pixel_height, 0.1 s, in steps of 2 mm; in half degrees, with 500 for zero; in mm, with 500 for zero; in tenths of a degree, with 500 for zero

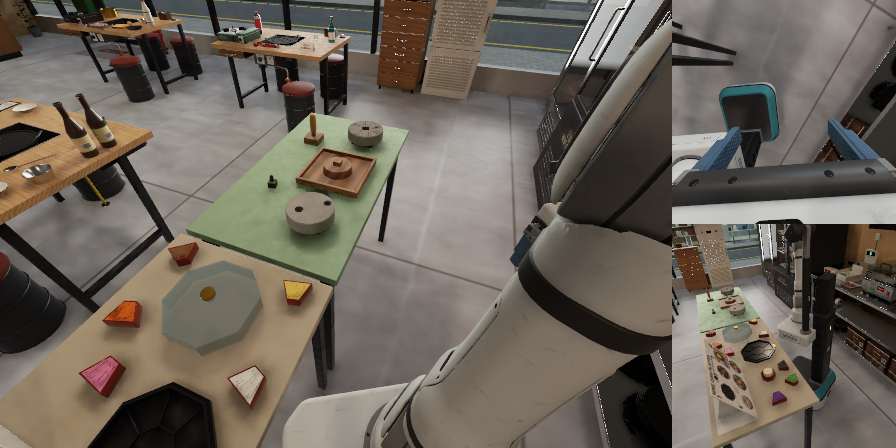R 404 436 352, 0 100 0, 99 0 14, 110. Base. Camera 1486, 0 71 71, 100 0 0

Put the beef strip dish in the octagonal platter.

R546255525500500500500 B512500500
